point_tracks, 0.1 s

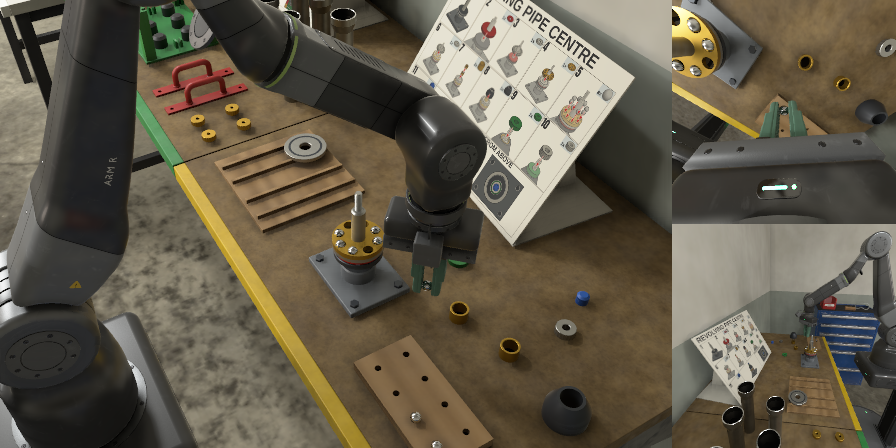R 117 75 926, 2 72 69, 96 17 -20, 12. Base. Camera 809, -2 -72 -69
0: (433.6, 213.5, 0.843)
1: (413.9, 279.4, 0.929)
2: (439.0, 284.2, 0.923)
base: (0.000, 0.000, 0.000)

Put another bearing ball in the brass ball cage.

0: (426.9, 198.2, 0.858)
1: (409.7, 264.5, 0.944)
2: (430.9, 268.5, 0.939)
